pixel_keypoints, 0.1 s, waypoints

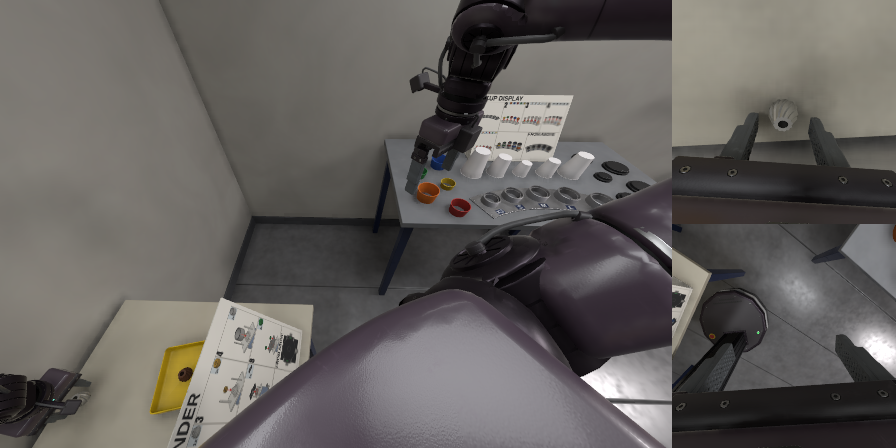R 192 -100 455, 0 64 77, 79 -48 39, 110. L -667 443 567, -24 58 78, -20 75 -63, 54. Base. Camera 752, 0 -64 -77

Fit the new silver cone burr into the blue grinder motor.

R617337499572445499612408499 L207762525237771546249748498 B500500500
